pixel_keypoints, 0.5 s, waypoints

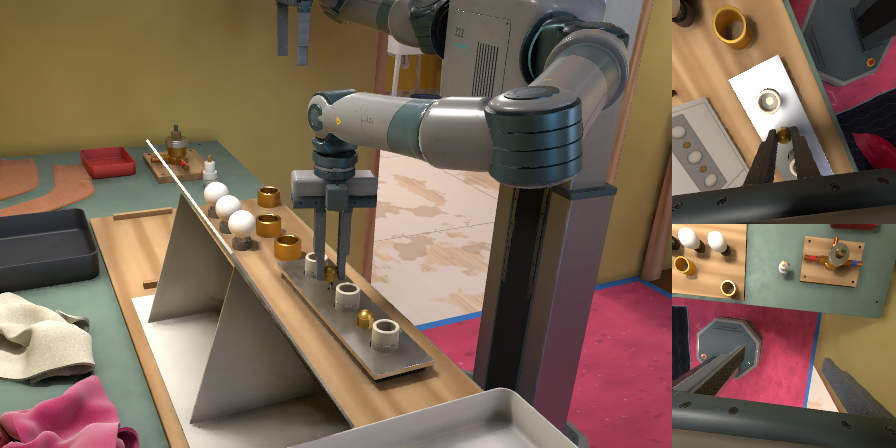R -105 -404 1628, -4 92 39, -39 -37 84, 128. L -9 76 1106, -4 92 39, 99 -2 15, 23. Base. Camera 567, 4 -92 -39

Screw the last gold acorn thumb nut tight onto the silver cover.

R456169500466255500446240500 L497471502504572501484574503 B500500500
